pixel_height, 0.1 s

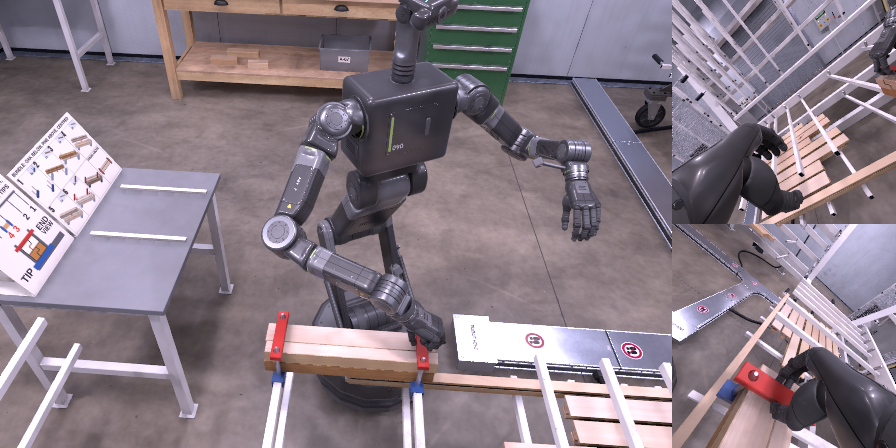R 247 1072 765, 0 100 1, 100 0 -9, 23, tips 15 25 125, 24 63 126, 6 64 125, -10 43 56, -22 42 51. L 663 912 1022, 0 94 -34, 3 34 94, 60, tips 15 -9 124, 21 -84 125, 4 -84 125, -12 -85 122, -27 -87 109. Base. Camera 1261, 2 66 75, 100 -2 0

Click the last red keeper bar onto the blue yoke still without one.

R422342187500500500485t502521494i499489496m500492496r500500501l501499500 L570230349 B500500500
